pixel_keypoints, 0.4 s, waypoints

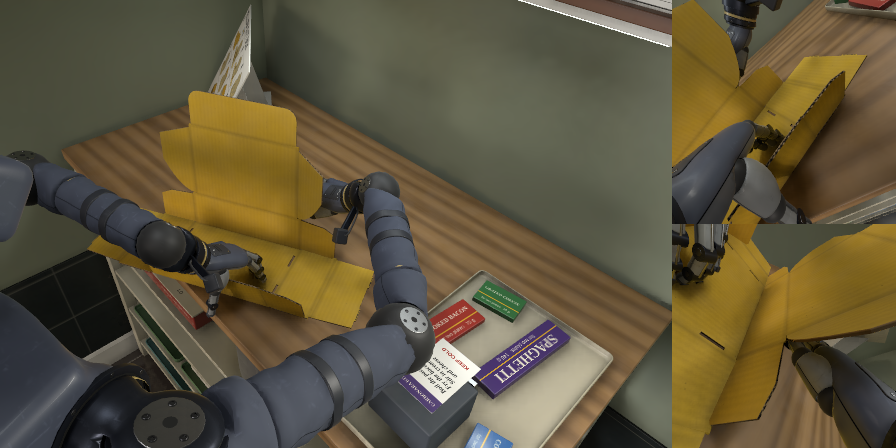R -25 -3 1126, -3 47 88, -85 -47 23, 30, tips 57 103 74, 27 144 97, 4 153 102, -18 144 98, -40 123 85. L -187 131 996, 0 73 68, -69 49 -53, 96, tips 15 12 123, 21 -105 124, 4 -106 126, -12 -107 122, -28 -105 102. Base. Camera 1653, 3 -75 -66

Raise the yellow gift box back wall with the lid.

R486459492498510493476492494t504499500i500499500m500500500r499500500l500500500 L396540513377633507425585510t500500500i500500500m501498501r500500500l500500501 B500500500
